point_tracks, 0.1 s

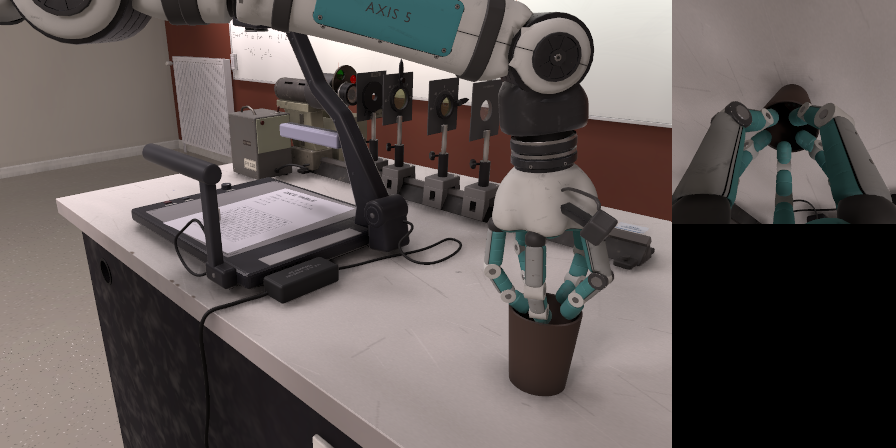R 224 80 575, 15 93 34, -66 -16 74, 30, tips 0 -23 146, 22 -7 146, 13 19 146, -13 19 146, -23 -7 147. Camera 379, -2 -94 -35
0: (543.4, 191.2, 0.534)
1: (568.9, 304.6, 0.557)
2: (524.3, 292.0, 0.594)
3: (0.000, -0.023, 0.146)
4: (0.022, -0.007, 0.146)
5: (0.013, 0.019, 0.146)
6: (-0.013, 0.019, 0.146)
7: (-0.023, -0.007, 0.147)

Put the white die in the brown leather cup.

0: (539.1, 171.4, 0.532)
1: (566.5, 286.4, 0.554)
2: (518.9, 274.2, 0.593)
3: (0.000, -0.026, 0.146)
4: (0.025, -0.008, 0.146)
5: (0.015, 0.021, 0.147)
6: (-0.015, 0.021, 0.146)
7: (-0.024, -0.007, 0.146)
